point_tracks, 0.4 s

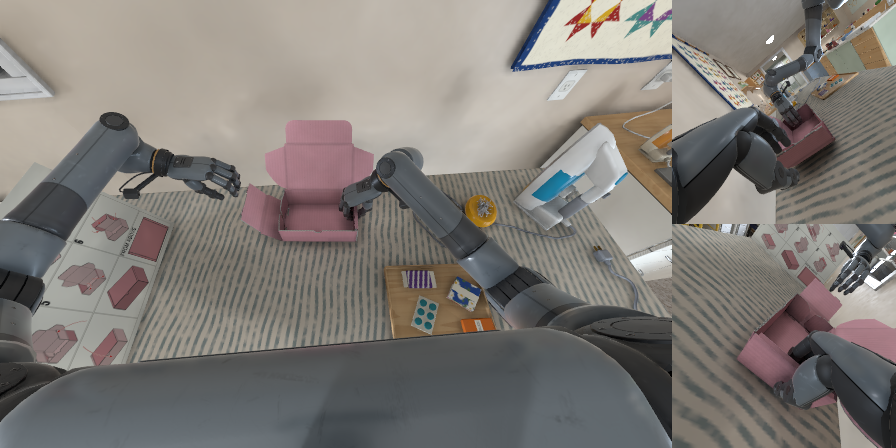R 57 -27 735, -1 50 87, -100 5 -3, 4, tips 17 38 122, 25 58 124, 6 58 123, -13 57 121. L -291 -82 653, 43 45 78, -90 24 36, 35, tips 17 -21 124, 26 -72 125, 6 -72 125, -15 -73 121. Base. Head -5 59. Camera 1552, 0 -51 -86
0: (357.6, 189.2, 0.631)
1: (358.2, 213.9, 0.736)
2: (350.1, 214.2, 0.735)
3: (0.017, 0.038, 0.122)
4: (0.025, 0.058, 0.124)
5: (0.006, 0.058, 0.123)
6: (-0.013, 0.057, 0.121)
10: (184.2, 163.1, 0.559)
11: (217.9, 194.9, 0.663)
12: (233.2, 189.0, 0.643)
13: (0.017, -0.021, 0.124)
14: (0.026, -0.072, 0.125)
15: (0.006, -0.072, 0.125)
16: (-0.015, -0.073, 0.121)
base: (0.000, 0.000, 0.000)
head: (-0.079, 1.032)

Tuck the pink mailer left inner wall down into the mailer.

0: (356.7, 190.7, 0.637)
1: (356.9, 215.2, 0.741)
2: (350.2, 215.5, 0.740)
3: (0.021, 0.057, 0.114)
4: (0.024, 0.050, 0.121)
5: (0.006, 0.054, 0.122)
6: (-0.013, 0.055, 0.120)
10: (200.1, 176.4, 0.601)
11: (229.6, 204.5, 0.705)
12: (245.0, 198.8, 0.683)
13: (0.017, -0.019, 0.124)
14: (0.026, -0.074, 0.125)
15: (0.006, -0.074, 0.125)
16: (-0.015, -0.074, 0.121)
base: (0.000, 0.000, -0.001)
head: (-0.077, 1.031)
